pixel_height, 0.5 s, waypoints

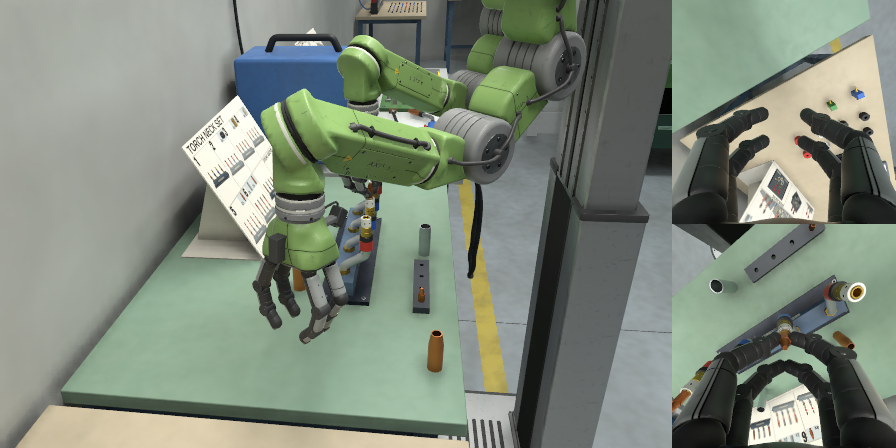R 43 467 1082, 0 100 0, -63 0 -78, 6, tips 18 -9 146, 18 12 146, -18 6 145, -18 -5 145. L -59 452 616, -5 100 -6, 79 0 -61, 34, tips 18 25 147, 18 -25 146, -18 -25 146, -18 25 146. Base. Camera 652, -1 45 89, 100 3 0

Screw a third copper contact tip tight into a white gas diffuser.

R366186185500558500494t500516492i500476488m500478487r500522487 L299319201t500500500i500500500m500501500r500499500 B500500500
